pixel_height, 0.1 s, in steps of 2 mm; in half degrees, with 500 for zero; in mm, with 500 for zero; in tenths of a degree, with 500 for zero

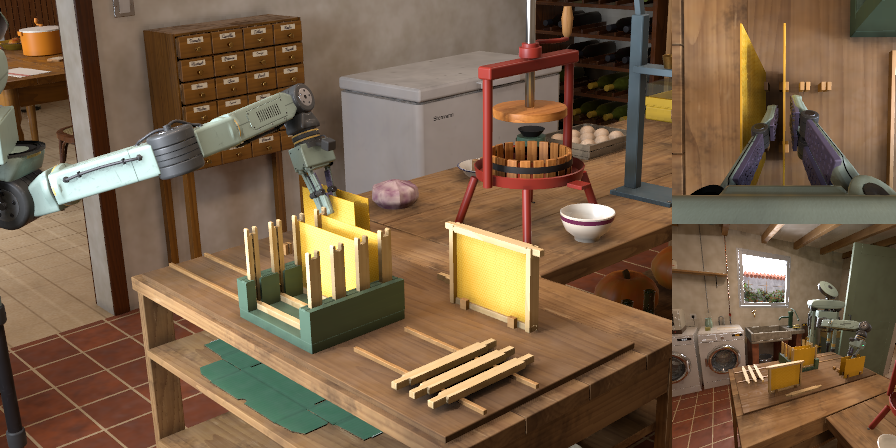R -45 642 2080, 28 91 -32, -78 2 -62, 15. Base. Camera 1583, -2 31 95, 100 5 0

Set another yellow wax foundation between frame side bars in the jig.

R329205470500500500486
